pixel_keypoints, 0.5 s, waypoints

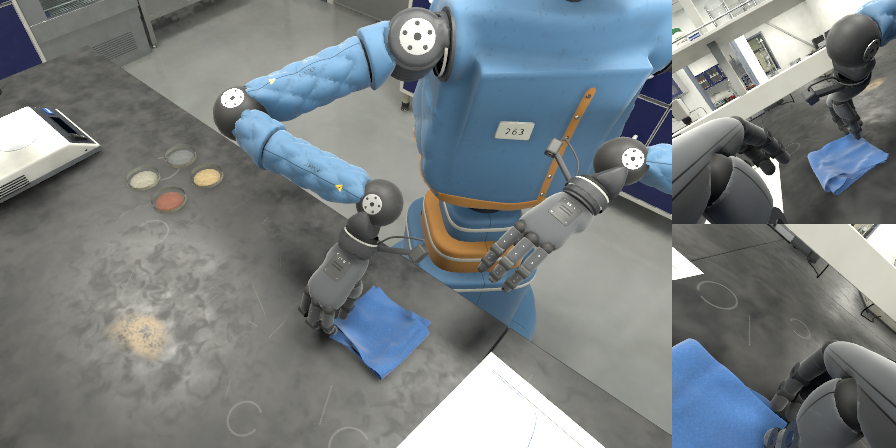R 1 161 807, -1 68 73, -71 51 -48, 16, tips 17 30 124, 25 63 125, 6 63 124, -14 64 121. L 266 57 753, -38 69 61, 67 -25 70, 75, tips 17 -1 124, 28 -92 125, 6 -92 124, -17 -92 121. Camera 738, -1 -66 -75

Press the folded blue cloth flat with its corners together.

R501580503505635499494650505t500505500i499495500m500495500r500495500 Lt500500500i500500500m500500500r500500500
